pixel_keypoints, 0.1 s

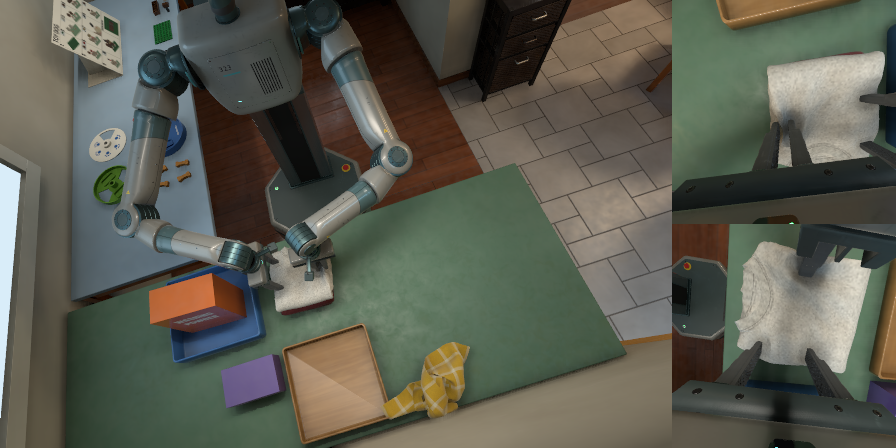R -197 168 1230, 28 32 90, 24 89 -39, 80. L -48 138 1211, 16 38 91, -96 27 6, 16. Base. Camera 1244, -16 -37 -91

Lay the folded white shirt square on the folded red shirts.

R423562500438553500443595500 L479543497479562498493557497
